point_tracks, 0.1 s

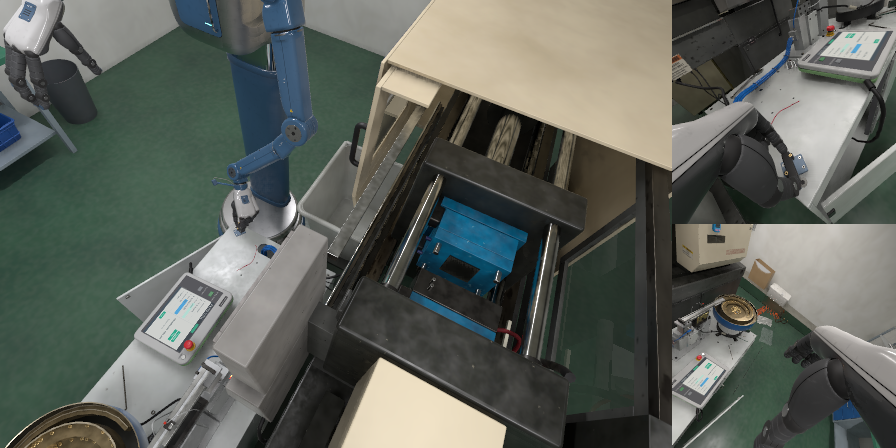R -680 -356 889, -10 54 83, -46 72 -52, 136, tips 21 -15 175, 30 148 177, 6 149 178, -18 150 173, -40 147 146. L -483 3 1733, -31 62 72, -51 -75 42, 29, tips 22 -31 177, 21 -100 178, 9 -63 91, -14 -60 81, -31 -58 74. Camera 1545, 10 -55 -83
0: (39.3, 36.6, 0.789)
1: (93.1, 68.2, 0.929)
2: (40.5, 99.6, 0.848)
3: (0.021, -0.015, 0.175)
4: (0.030, 0.148, 0.177)
5: (0.006, 0.149, 0.178)
6: (-0.018, 0.150, 0.173)
7: (-0.040, 0.147, 0.146)
10: (240.6, 208.0, 1.646)
11: (235.8, 220.0, 1.743)
12: (239.6, 227.4, 1.722)
13: (0.022, -0.031, 0.177)
14: (0.021, -0.100, 0.178)
15: (0.009, -0.063, 0.091)
16: (-0.014, -0.060, 0.081)
17: (-0.031, -0.058, 0.074)

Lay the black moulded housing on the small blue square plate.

0: (39.4, 36.8, 0.789)
1: (93.2, 68.5, 0.930)
2: (40.5, 99.8, 0.848)
10: (240.7, 208.8, 1.649)
11: (236.5, 221.8, 1.742)
12: (239.2, 227.0, 1.728)
13: (0.022, -0.037, 0.176)
14: (0.022, -0.094, 0.177)
15: (0.009, -0.063, 0.092)
16: (-0.015, -0.060, 0.081)
